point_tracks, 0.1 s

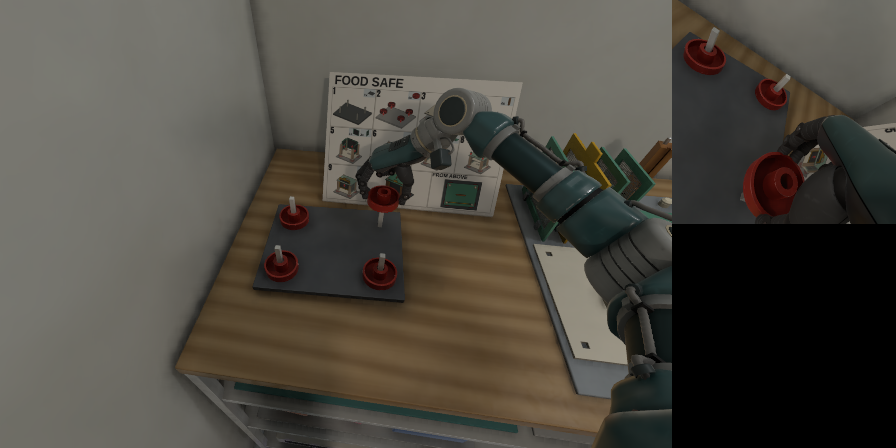R 101 -61 671, 0 68 74, -95 -23 21, 60, tips 16 9 124, 23 84 125, 6 84 125, -11 43 56, -22 42 51. Base. Head -7 47. Camera 561, 0 -68 -73
0: (390.0, 145.2, 0.583)
1: (401.9, 198.1, 0.663)
2: (364.3, 190.2, 0.679)
3: (0.016, 0.009, 0.124)
4: (0.023, 0.084, 0.125)
5: (0.006, 0.084, 0.125)
6: (-0.011, 0.043, 0.056)
7: (-0.022, 0.042, 0.051)
base: (0.000, 0.000, 0.000)
head: (-0.130, 0.818)

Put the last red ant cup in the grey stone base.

0: (389.8, 146.5, 0.585)
1: (398.0, 198.3, 0.666)
2: (367.6, 191.9, 0.680)
3: (0.017, 0.038, 0.120)
4: (0.022, 0.071, 0.124)
5: (0.006, 0.069, 0.122)
6: (-0.011, 0.044, 0.055)
7: (-0.021, 0.042, 0.051)
